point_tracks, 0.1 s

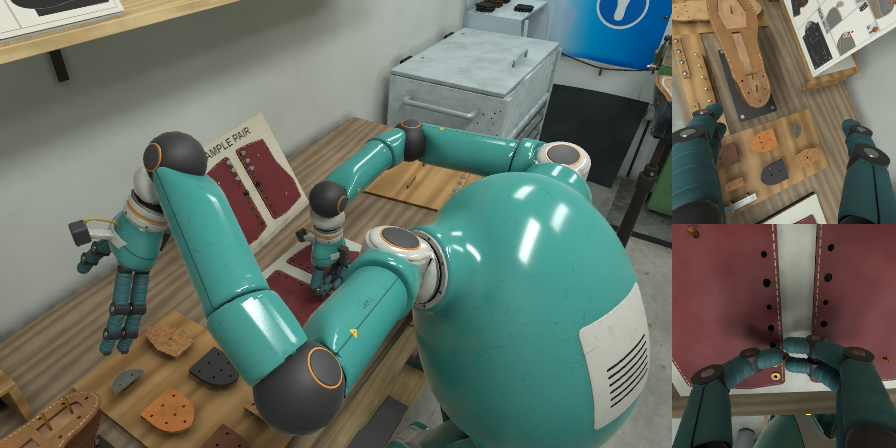R -16 143 1096, 0 81 58, 56 -48 67, 1, tips 0 -10 128, 12 7 130, -12 8 130. L -319 105 678, -55 77 33, -55 -63 55, 126, tips 0 75 145, 12 -74 147, -12 -74 147. Base. Camera 1611, 0 -81 -58
0: (327.3, 245.1, 1.026)
1: (325.2, 290.9, 1.089)
2: (330.5, 285.6, 1.103)
3: (0.000, -0.010, 0.128)
4: (0.012, 0.007, 0.130)
5: (-0.012, 0.008, 0.130)
10: (135.9, 233.3, 0.638)
11: (84.7, 264.4, 0.718)
12: (116.1, 341.7, 0.638)
13: (0.000, 0.075, 0.145)
14: (0.012, -0.074, 0.147)
15: (-0.012, -0.074, 0.147)
base: (0.000, 0.000, 0.000)

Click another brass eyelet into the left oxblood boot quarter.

0: (327.3, 242.6, 1.023)
1: (325.2, 288.7, 1.086)
2: (330.5, 283.5, 1.099)
5: (-0.012, 0.007, 0.129)
